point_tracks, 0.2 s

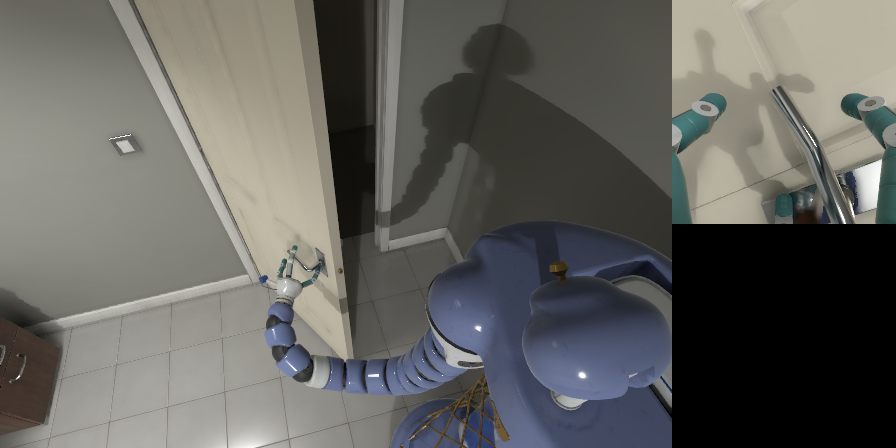R -134 124 1330, 20 -79 58, 81 -20 -55, 119, tips 0 -62 148, 53 31 148, -68 39 141. Camera 2123, -7 -60 -79
0: (287.1, 289.3, 1.260)
1: (281.9, 261.6, 1.369)
2: (311.9, 255.5, 1.292)
3: (0.000, -0.062, 0.148)
4: (0.053, 0.031, 0.148)
5: (-0.068, 0.039, 0.141)

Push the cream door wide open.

0: (286.0, 301.3, 1.252)
1: (278.9, 272.2, 1.365)
2: (312.2, 265.2, 1.268)
3: (0.000, -0.082, 0.146)
4: (0.071, 0.041, 0.146)
5: (-0.073, 0.042, 0.145)
